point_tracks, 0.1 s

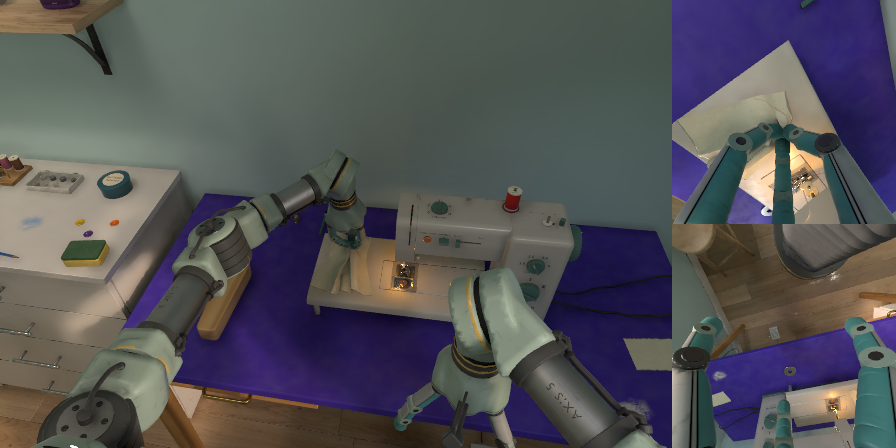R 170 262 647, 5 73 68, -56 -54 63, 142, tips 0 -82 147, 71 41 147, -71 41 147. L 36 40 1141, 13 61 78, 22 -79 57, 1, tips 0 7 148, 8 -5 148, -8 -6 148. Camera 1675, -5 -73 -68
0: (472.6, 369.0, 0.566)
1: (506.6, 466.5, 0.596)
2: (419.9, 371.5, 0.698)
3: (0.000, -0.082, 0.147)
4: (0.071, 0.041, 0.147)
5: (-0.071, 0.041, 0.147)
10: (343.9, 208.3, 1.047)
11: (350.6, 236.1, 1.147)
12: (348.9, 243.3, 1.135)
13: (0.000, 0.007, 0.148)
14: (0.008, -0.005, 0.148)
15: (-0.008, -0.006, 0.148)

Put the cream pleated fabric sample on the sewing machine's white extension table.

0: (472.7, 369.2, 0.566)
1: (506.7, 466.7, 0.596)
2: (420.0, 371.5, 0.698)
10: (345.7, 213.7, 1.078)
11: (353.6, 235.6, 1.185)
12: (350.9, 247.4, 1.167)
13: (0.000, -0.012, 0.136)
14: (-0.015, 0.009, 0.131)
15: (0.013, 0.008, 0.131)
